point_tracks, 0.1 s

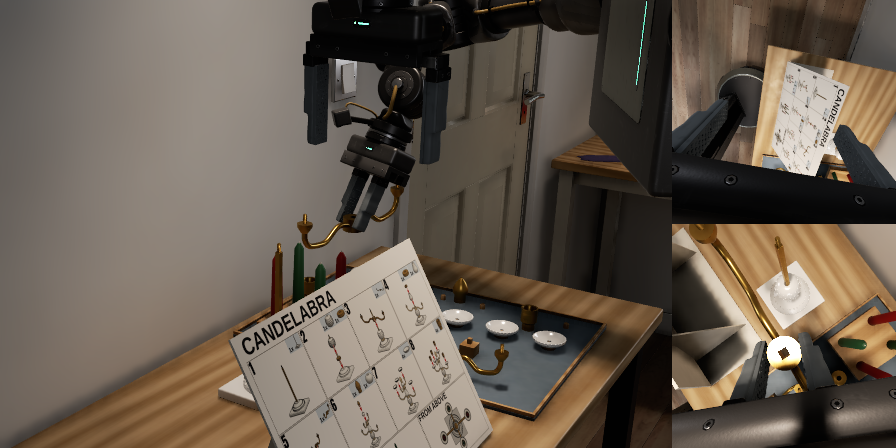R 25 -7 1467, -39 92 3, -58 -27 77, 31. L 33 -77 892, -3 95 30, -83 -19 52, 110. Camera 1507, 3 -95 -31
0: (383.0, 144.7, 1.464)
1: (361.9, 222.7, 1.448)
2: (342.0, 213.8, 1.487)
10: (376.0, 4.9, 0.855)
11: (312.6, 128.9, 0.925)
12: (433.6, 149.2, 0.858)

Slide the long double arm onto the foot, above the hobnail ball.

0: (342.9, 127.3, 1.425)
1: (321.0, 206.9, 1.412)
2: (304.6, 200.2, 1.442)
10: (375.8, 5.3, 0.855)
11: (312.4, 129.3, 0.925)
12: (433.5, 149.7, 0.857)
